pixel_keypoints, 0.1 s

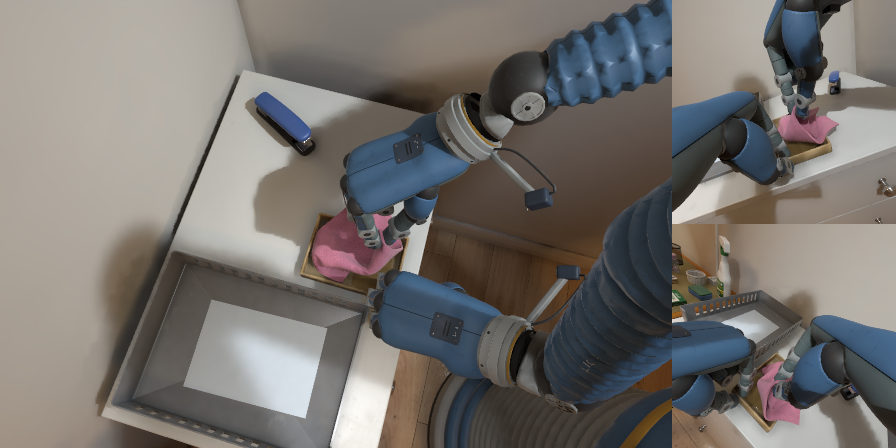R 70 15 745, -3 50 87, -100 6 -7, 0, tips 29 60 198, 35 83 201, 11 72 101, -19 69 90. L 103 113 789, -15 2 99, 95 28 14, 0, tips 27 -61 198, 30 -88 200, 11 -70 108, -19 -67 95. Camera 817, 0 -31 -95

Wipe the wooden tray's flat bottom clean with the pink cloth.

R528456553529518542517519542t500524491i500476490m500499501r500500500 L582612501t501495498i500505498m500500499r500500499
